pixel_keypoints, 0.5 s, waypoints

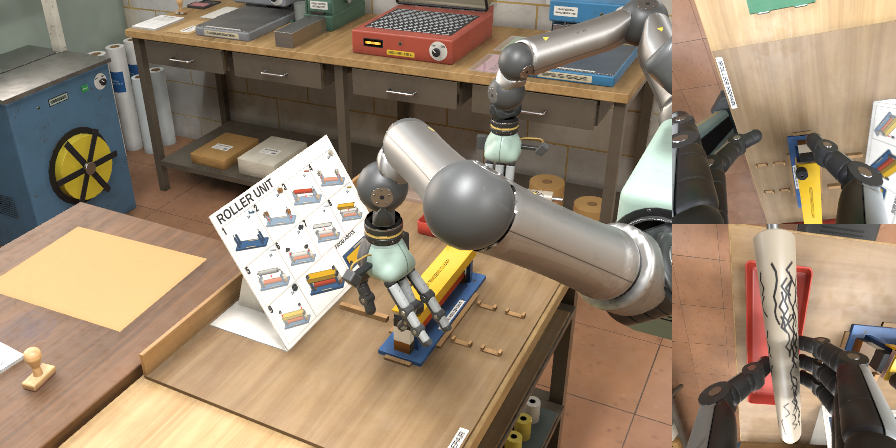R 368 -72 1759, 5 87 48, -35 47 -81, 24, tips 0 -21 144, 23 21 146, 0 21 146, -23 21 146. L 82 147 1285, 5 87 49, -73 -30 62, 50, tips 0 34 144, 23 -100 132, 0 -33 146, -23 -102 129. Base. Camera 1825, -5 -87 -49

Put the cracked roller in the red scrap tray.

R654416538654481533650489542t500532483i500481493m500481493r500481493 L547539500532620501566646499t500500500i500496496m500500500r500501501 B500500500
